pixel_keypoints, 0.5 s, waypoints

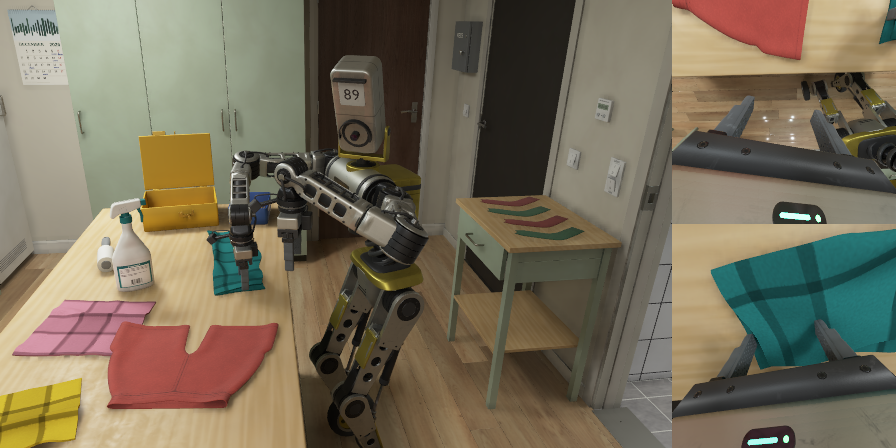R -279 164 1535, -3 91 41, -27 -40 88, 82. L -101 78 1205, -1 93 38, 12 -37 92, 80. Base. Camera 746, 1 -93 -37

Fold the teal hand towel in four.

R405528500409591507406570495 L456477500 B500500500
